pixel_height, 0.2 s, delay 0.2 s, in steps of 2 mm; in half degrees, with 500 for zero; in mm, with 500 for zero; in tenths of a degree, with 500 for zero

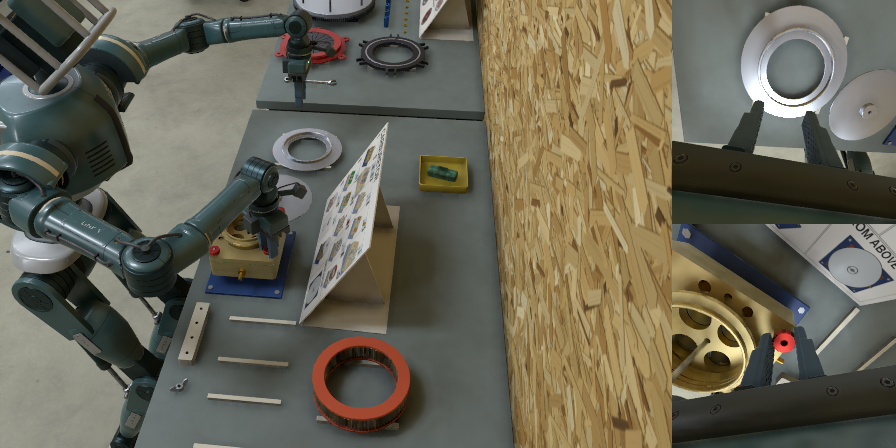R -162 1073 1067, 1 100 0, 65 -1 -76, 24. L -111 1046 1624, -2 98 -17, -10 -18 -98, 43. Base. Camera 2019, -1 68 73, 100 1 0

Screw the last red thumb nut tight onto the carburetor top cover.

R268249469500500500476 L300098486 B500500500
